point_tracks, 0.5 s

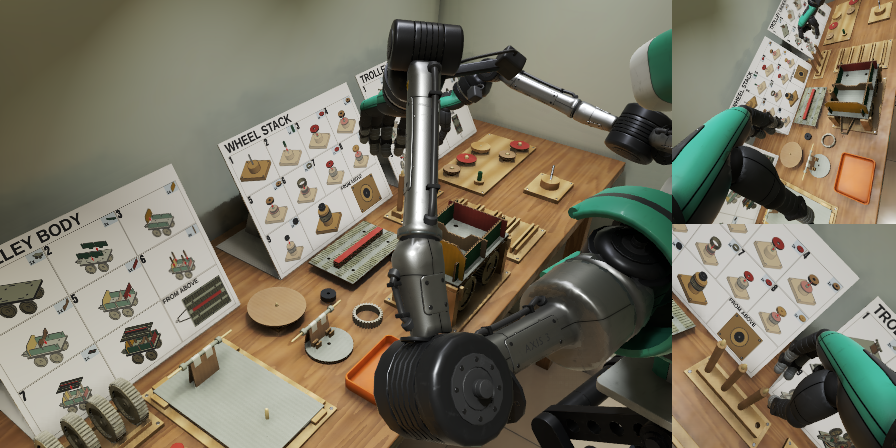R 210 -189 1485, -12 84 53, -95 -26 19, 26, tips 15 27 124, 24 67 125, 6 67 125, -10 40 66, -21 39 60. L 88 -72 830, -1 83 55, 13 55 -83, 96, tips 15 12 123, 21 -106 124, 4 -106 125, -13 -107 122, -28 -104 102. Base. Camera 812, 1 -83 -55
0: (435.5, 93.5, 1.421)
1: (434.6, 144.4, 1.480)
2: (415.5, 139.8, 1.489)
3: (0.015, 0.027, 0.124)
4: (0.024, 0.067, 0.125)
5: (0.006, 0.067, 0.125)
6: (-0.010, 0.040, 0.066)
7: (-0.021, 0.039, 0.060)
10: (409.1, 79.6, 0.764)
11: (412.7, 190.0, 0.783)
12: (393.3, 147.6, 0.878)
13: (0.015, 0.012, 0.123)
14: (0.021, -0.106, 0.124)
15: (0.004, -0.106, 0.125)
16: (-0.013, -0.107, 0.122)
17: (-0.028, -0.104, 0.102)
base: (0.000, 0.000, 0.000)

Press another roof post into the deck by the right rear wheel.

0: (434.6, 100.1, 1.429)
1: (433.3, 150.3, 1.490)
2: (414.2, 145.4, 1.499)
5: (0.006, 0.068, 0.125)
6: (-0.010, 0.041, 0.065)
7: (-0.021, 0.039, 0.059)
10: (409.0, 79.7, 0.764)
11: (412.7, 190.1, 0.782)
12: (393.3, 147.7, 0.878)
